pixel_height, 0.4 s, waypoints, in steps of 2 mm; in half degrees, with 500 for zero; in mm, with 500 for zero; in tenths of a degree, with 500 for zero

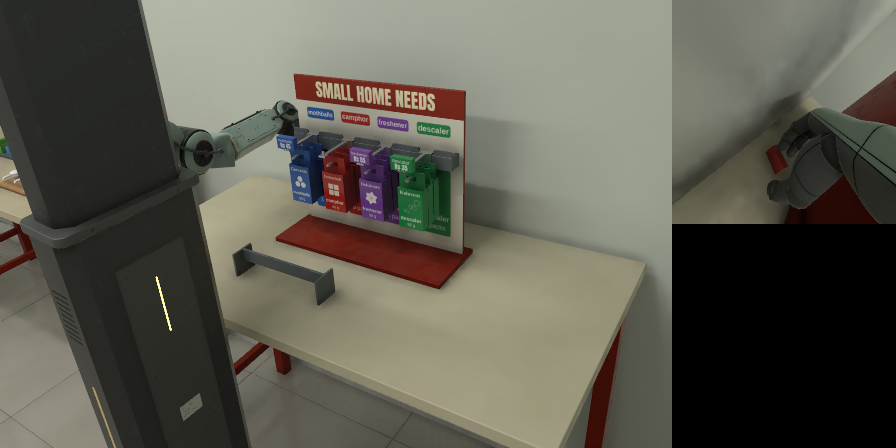R -35 714 1505, 13 99 -9, 92 -15 -36, 50, tips 19 22 148, 30 91 150, 8 91 150, -13 49 80. Base. Camera 1522, -4 47 88, 100 9 0

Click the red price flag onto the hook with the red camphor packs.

R355193405500500500500t500500500i500499500m500499500r500500500 B500500500
